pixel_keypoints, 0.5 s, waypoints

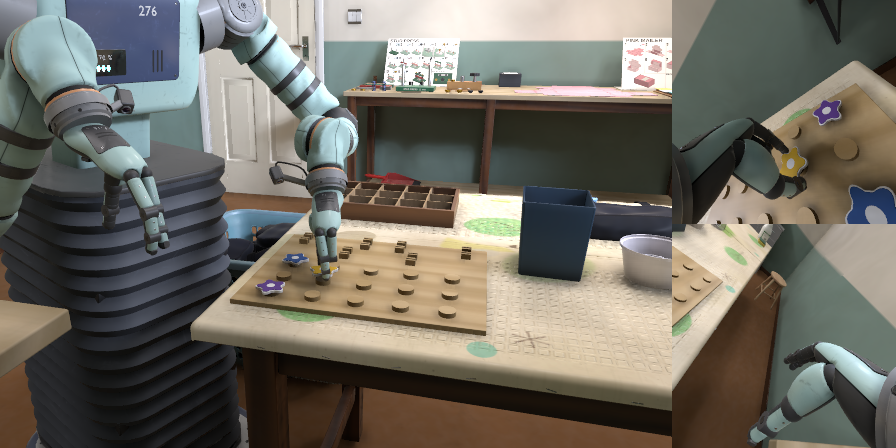R -218 7 578, 0 95 33, 77 21 -61, 81, tips 13 -10 103, 18 89 104, 3 89 105. L -19 66 826, 0 95 32, -15 -32 94, 23, tips 12 -14 104, 13 -63 106, 6 -37 56. Base. Camera 364, 0 -95 -32

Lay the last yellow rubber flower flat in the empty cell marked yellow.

R282340499273494500324524500 L493411536492517525495526543t500492499i500507499m500500499 B500500500
